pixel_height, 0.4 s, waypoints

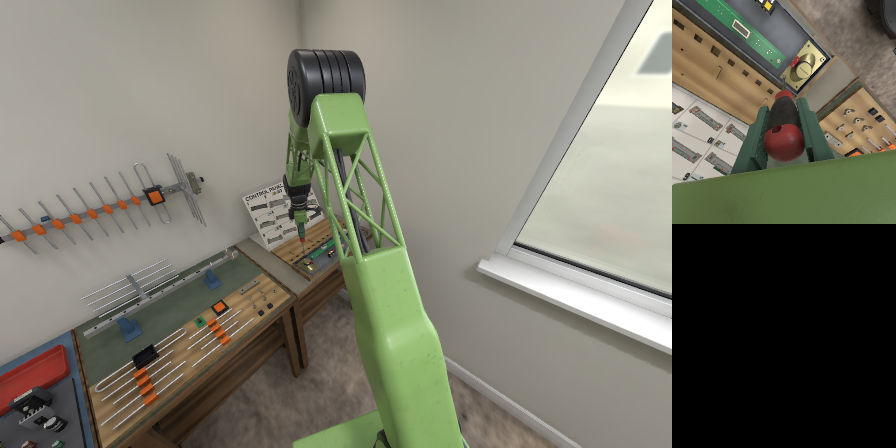R -150 597 794, 0 100 0, 23 0 -97, 32. Base. Camera 760, 0 56 83, 100 0 0

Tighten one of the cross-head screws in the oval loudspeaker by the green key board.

R301234162500426500468 B500500500
